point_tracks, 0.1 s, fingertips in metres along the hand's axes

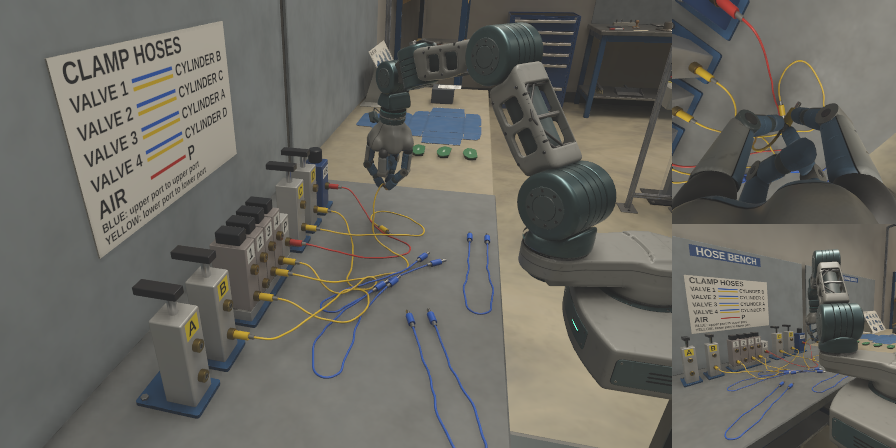R 123 -104 1213, -3 84 54, 92 24 -31, 3, tips 0 -13 158, 26 0 160, 0 9 158, 23 0 99. Base. Camera 606, -1 -89 -46
0: (389.6, 135.6, 1.148)
1: (380.5, 180.1, 1.217)
2: (389.4, 182.1, 1.209)
3 thumb: (0.000, -0.013, 0.158)
4 index: (0.026, 0.000, 0.160)
5 middle: (0.000, 0.009, 0.158)
6 ring: (0.023, 0.000, 0.099)
base: (0.000, 0.000, 0.000)

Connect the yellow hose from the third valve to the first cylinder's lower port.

0: (386.0, 141.3, 1.089)
1: (373.6, 187.4, 1.156)
2: (382.0, 189.1, 1.153)
3 thumb: (0.000, -0.010, 0.158)
4 index: (0.025, 0.000, 0.158)
5 middle: (0.000, 0.008, 0.156)
base: (0.000, 0.000, -0.001)
